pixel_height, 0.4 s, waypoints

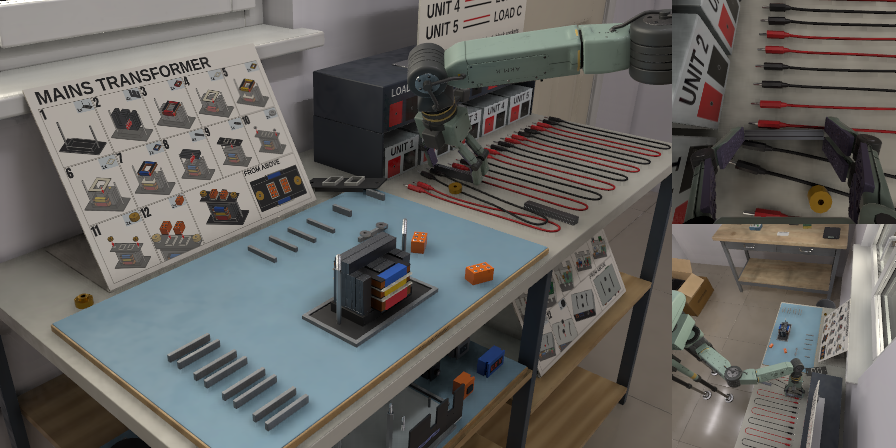R 232 489 1247, 32 87 38, 76 0 -64, 96. Base. Camera 512, 0 44 90, 100 0 0

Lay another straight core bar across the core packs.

R455166024500499500490 B501500500
